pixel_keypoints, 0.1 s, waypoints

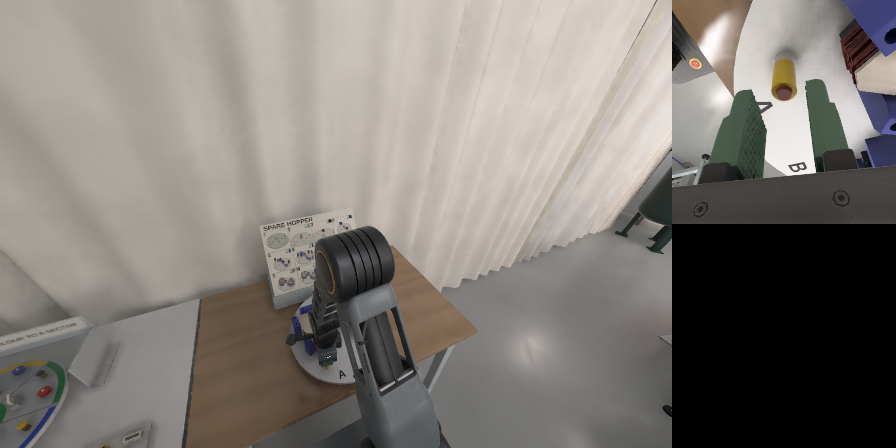R -33 417 709, 0 84 54, -21 -53 82, 30. Base. Camera 1643, 0 -84 -54

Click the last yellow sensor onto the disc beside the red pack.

R486655473490712450485669499 B500500500
